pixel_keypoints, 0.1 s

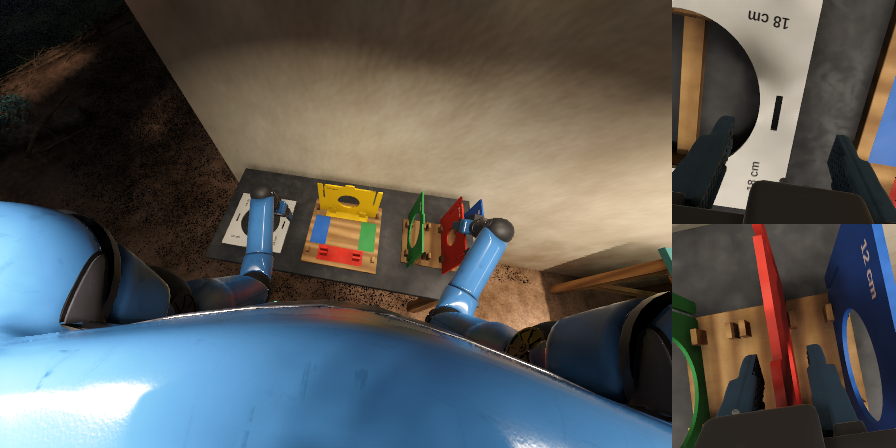R 483 10 864, 9 -4 100, 98 16 -8, 36. L -237 -34 956, 3 30 95, 98 16 -8, 76. Base. Camera 1725, 0 -45 -89

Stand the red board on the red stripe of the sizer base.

R640505500621501498626503501 L436471500 B500500500
